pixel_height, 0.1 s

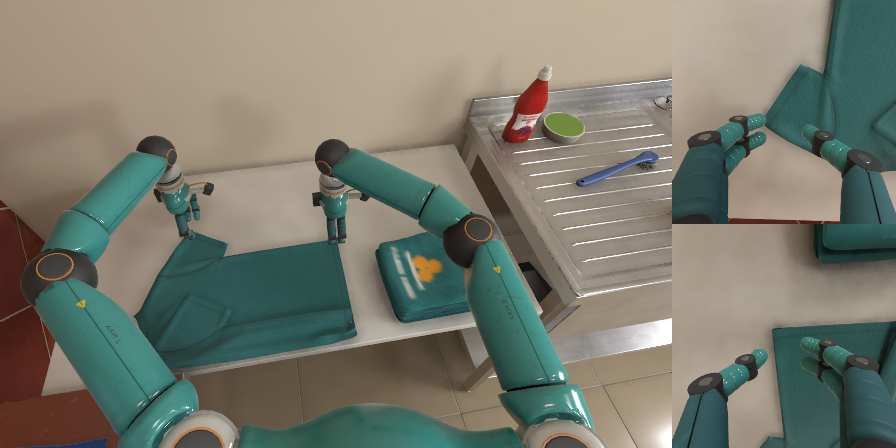R -3 759 558, 0 100 0, 16 0 -99, 36, tips 0 -27 146, 12 26 147, -12 26 146. L -354 764 572, 0 100 0, 16 0 -99, 39, tips 0 29 146, 12 -28 147, -12 -27 147. Base. Camera 842, 0 80 60, 100 0 0

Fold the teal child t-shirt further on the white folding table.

R331230071500500500499t500500500i500499500m500499500 L191225069500500500497t500498500i500502500m500502499
